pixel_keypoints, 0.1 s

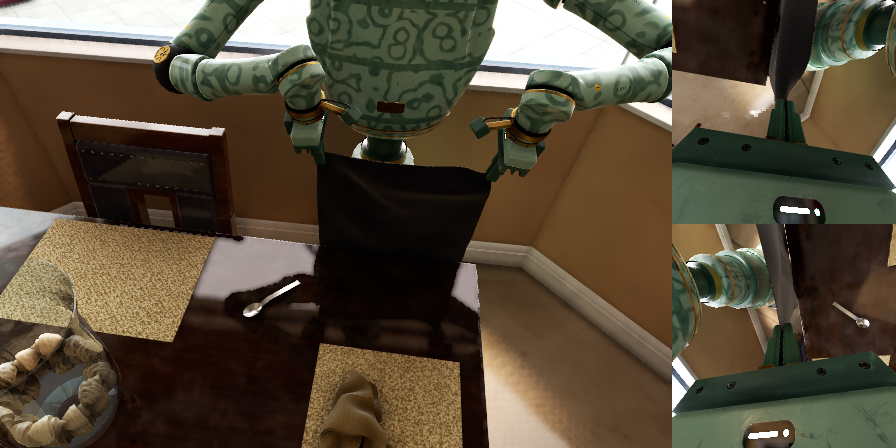R -32 -134 936, 15 52 84, -14 85 -51, 2. L 304 -98 914, -13 48 87, 14 -86 49, 2. Camera 1670, 2 -67 -75

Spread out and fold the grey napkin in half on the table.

R471335498483396495482406498 L684366499655422496655432499
